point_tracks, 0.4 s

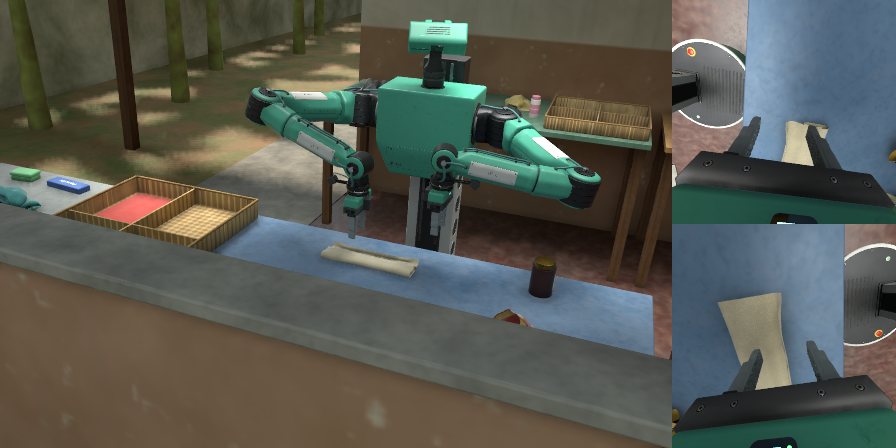R 62 18 1972, -2 91 42, 40 -37 84, 62. L 296 7 1882, -3 91 41, -40 36 -84, 64. Base. Camera 903, 2 -91 -41
0: (356.8, 192.4, 1.922)
1: (350.4, 234.2, 1.938)
2: (360.3, 224.0, 2.006)
10: (440.7, 186.8, 1.832)
11: (432.9, 230.8, 1.846)
12: (440.7, 220.2, 1.917)
base: (0.000, 0.000, 0.000)

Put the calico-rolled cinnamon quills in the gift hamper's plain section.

0: (362.4, 196.1, 1.889)
1: (355.0, 239.2, 1.901)
2: (366.0, 227.5, 1.977)
10: (468.3, 187.4, 1.789)
11: (459.8, 233.2, 1.799)
12: (467.3, 220.8, 1.878)
